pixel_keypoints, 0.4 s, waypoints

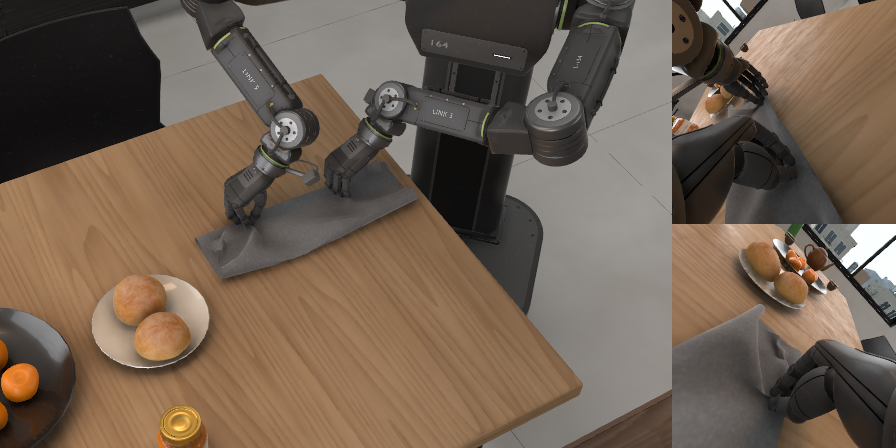R -159 -3 1979, -6 67 74, -87 33 -38, 0, tips 12 28 105, 17 40 105, 3 41 105, -11 40 103, -24 42 92. L 9 -72 2051, -6 68 73, 88 -31 36, 0, tips 13 -36 104, 18 -48 105, 4 -45 106, -11 -42 102, -24 -43 92. Camera 1490, 4 -67 -74

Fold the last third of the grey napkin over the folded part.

R409427500422491503397505497t501491499i500522500m500520500r500518500l500517500 L510370502516435504494447499t500520500i500490500m500486500r500482501l501483500
